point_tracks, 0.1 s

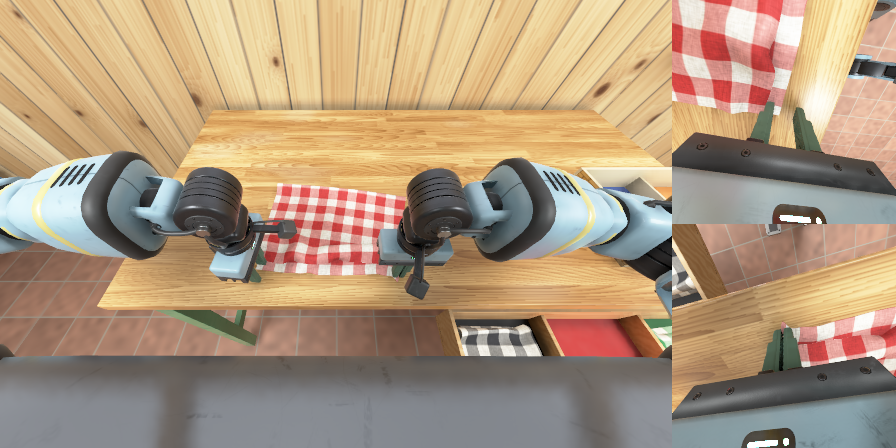R 129 96 459, -1 58 81, -100 -1 0, 2. L -161 93 461, 0 57 82, -10 82 -57, 28. Base. Head 0 55. Camera 1246, 0 -57 -82
0: (415.3, 239.4, 0.362)
1: (403.3, 269.9, 0.459)
2: (392.5, 269.8, 0.459)
10: (235.3, 238.0, 0.362)
11: (253.1, 279.1, 0.447)
12: (260.1, 257.5, 0.474)
base: (0.000, 0.000, 0.000)
head: (0.001, 0.960)

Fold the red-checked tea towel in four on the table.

0: (415.3, 239.4, 0.361)
1: (403.5, 269.9, 0.459)
2: (392.1, 269.8, 0.459)
10: (236.5, 235.3, 0.365)
11: (254.1, 276.7, 0.450)
12: (261.0, 255.4, 0.477)
